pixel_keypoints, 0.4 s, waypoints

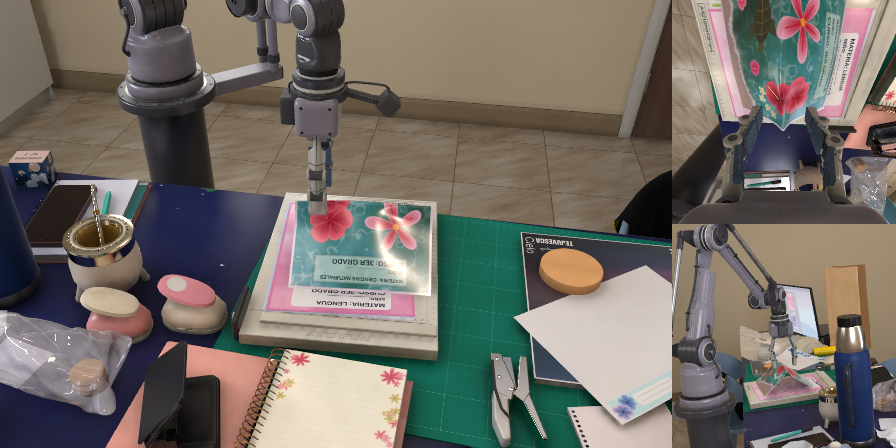R -20 -48 864, 0 81 59, -9 59 -80, 58. Camera 602, -1 -81 -59

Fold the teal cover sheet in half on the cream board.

R523358511523452510520501511
